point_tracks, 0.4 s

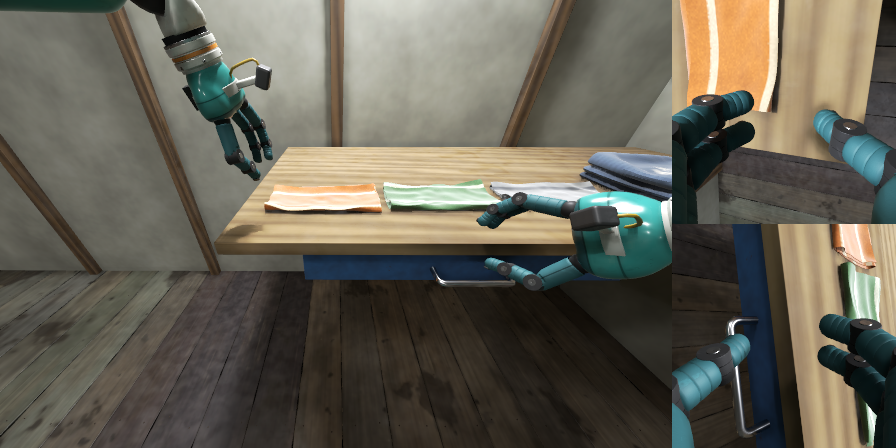R 235 27 331, -47 14 87, 7 -98 20, 46, tips 0 -32 145, 12 31 147, -12 31 147. L -140 -110 399, 24 66 72, -1 74 -67, 39, tips 0 29 146, 12 -28 147, -12 -28 147. Base. Head 0 32. Camera 1066, 0 -85 -53
0: (623.5, 232.6, 0.227)
1: (495.6, 263.7, 0.324)
2: (492.5, 219.6, 0.337)
3: (0.000, -0.032, 0.145)
4: (0.012, 0.031, 0.147)
5: (-0.012, 0.031, 0.147)
10: (214.5, 87.4, 0.313)
11: (252.2, 170.6, 0.379)
12: (260.4, 152.1, 0.419)
13: (0.000, 0.029, 0.146)
14: (0.012, -0.028, 0.147)
15: (-0.012, -0.028, 0.147)
base: (0.000, 0.000, 0.000)
head: (-0.001, 0.558)

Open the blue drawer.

0: (638.8, 276.8, 0.219)
1: (505.9, 288.0, 0.326)
2: (504.2, 242.5, 0.332)
5: (-0.012, 0.031, 0.146)
10: (214.4, 86.8, 0.312)
11: (252.2, 170.1, 0.378)
12: (260.3, 151.6, 0.418)
head: (-0.001, 0.556)
